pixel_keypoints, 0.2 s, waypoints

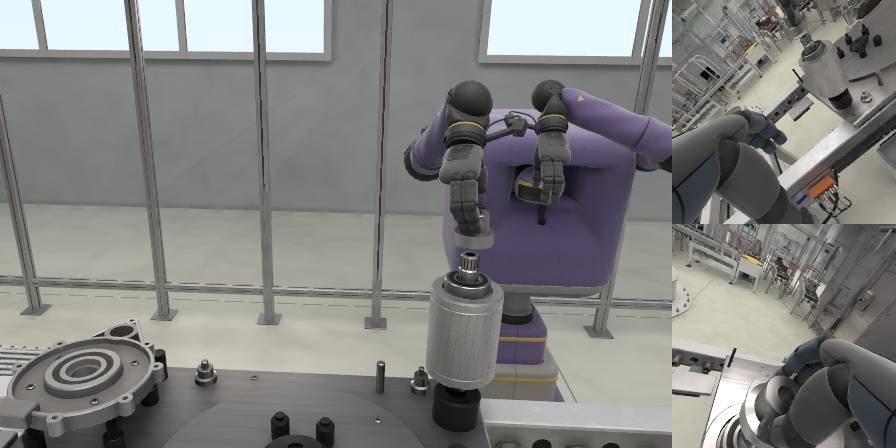R 210 -8 847, 15 98 15, -49 20 -85, 35, tips 17 12 106, 26 63 107, 7 63 107. L 427 -72 1151, -1 94 34, 6 -34 94, 83, tips 17 11 104, 26 -92 107, 7 -92 107. Camera 1532, 1 -94 -34

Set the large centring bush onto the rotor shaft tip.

R626375503639489496632496511t503525494i500484494m500492498 L712360500698437500712457500
